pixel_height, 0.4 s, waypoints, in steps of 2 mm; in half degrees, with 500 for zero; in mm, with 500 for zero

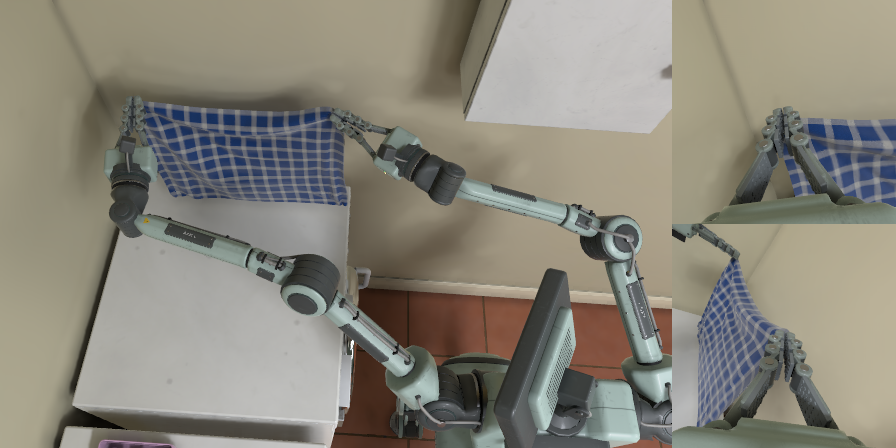R 39 835 672, -77 7 63, 54 -46 70, 2. L -363 836 693, -12 -4 99, 99 0 12, 2. Camera 2070, 3 88 47, 100 -3 0

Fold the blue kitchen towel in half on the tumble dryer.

R340118618500500500498 L133105617500500500499
